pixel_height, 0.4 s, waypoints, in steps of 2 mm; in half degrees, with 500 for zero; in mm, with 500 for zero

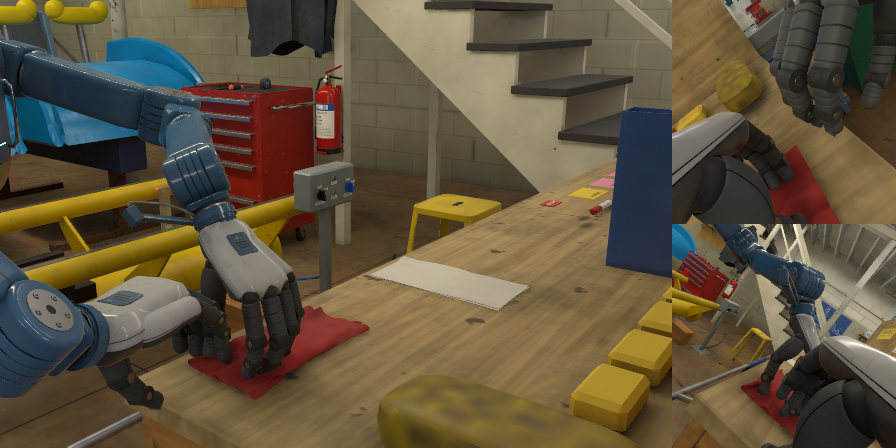R -214 420 798, 19 86 47, 35 -51 79, 60, tips 21 26 176, 30 107 178, 6 107 178, -17 108 173, -39 110 155. L -142 464 914, -3 100 -2, -72 -1 69, 43, tips 22 -33 177, 30 -97 177, 6 -98 177, -18 -93 172, -40 -96 155. Camera 1345, 0 28 96, 100 1 0

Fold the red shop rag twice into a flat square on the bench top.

R168368463500500500499t500500500i500499500l500500500 L247362439500500500500t500499500i500499500m500498501r500500500l500500500
